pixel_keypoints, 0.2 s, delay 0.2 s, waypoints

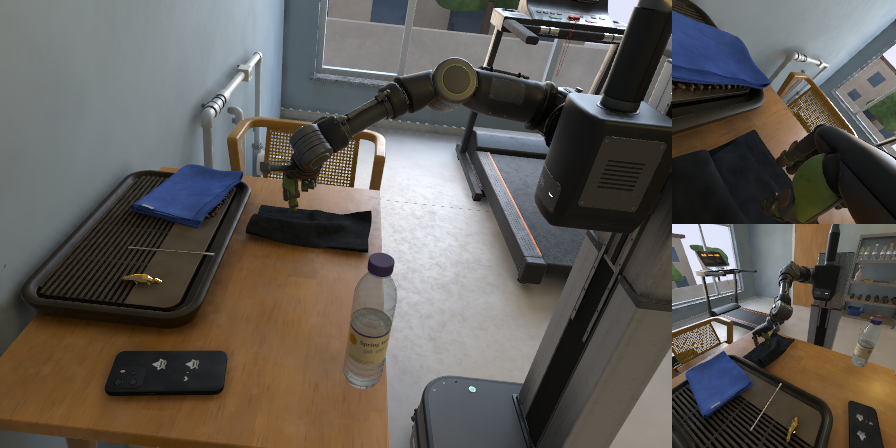R -102 -54 1145, -9 84 54, -20 -54 81, 34, tips 16 24 113, 25 73 114, 7 77 114, -12 47 63, -26 44 58. Camera 621, 9 -85 -52

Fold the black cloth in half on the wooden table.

R453397508453477505450457510t500500500i500503500m500499500r500500500l500500500
